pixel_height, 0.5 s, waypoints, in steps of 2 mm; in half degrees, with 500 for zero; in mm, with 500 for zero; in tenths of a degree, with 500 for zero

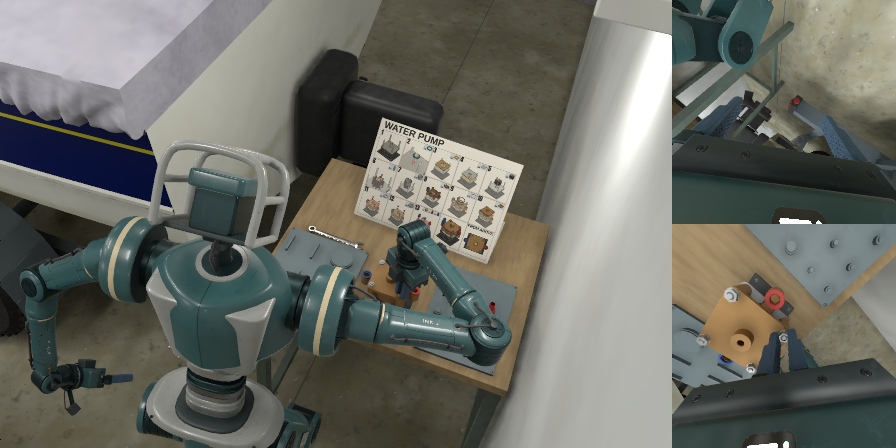R 245 1355 1065, 0 100 0, 54 0 -84, 12. L -522 1726 1025, 61 64 46, -79 46 41, 110. Base. Camera 2283, 4 72 69, 100 -6 0

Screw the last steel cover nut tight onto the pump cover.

R401291464500636500490 L114374278
